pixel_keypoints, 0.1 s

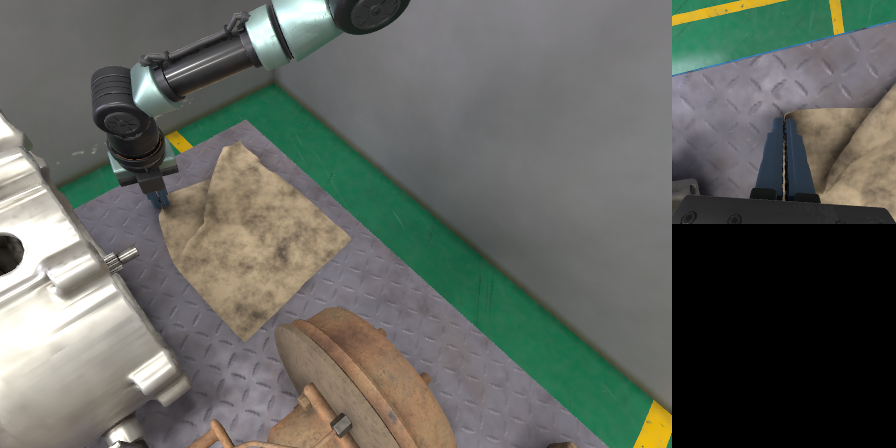R -301 -41 668, -21 41 89, 88 -31 36, 2. Camera 600, 15 -53 -84

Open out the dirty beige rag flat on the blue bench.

R314387456322454462333448460
